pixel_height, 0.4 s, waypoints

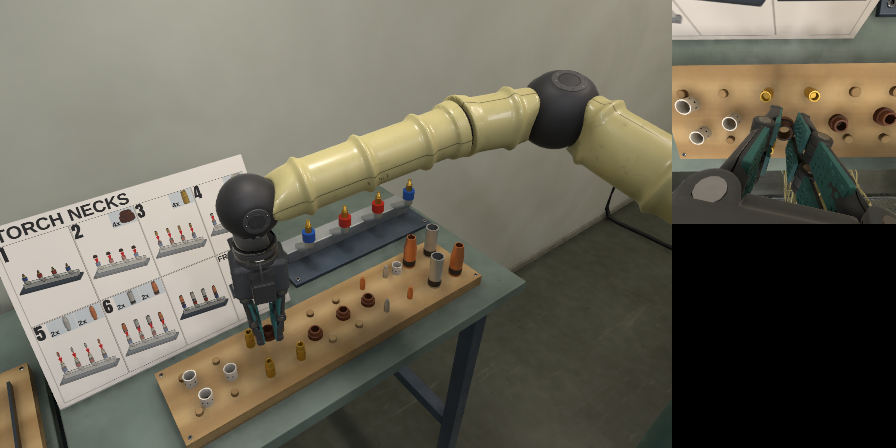R -123 574 526, 0 100 0, 96 0 30, 17. Camera 643, -1 58 81, 100 2 0

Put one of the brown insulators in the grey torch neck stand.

R289242131500500500493
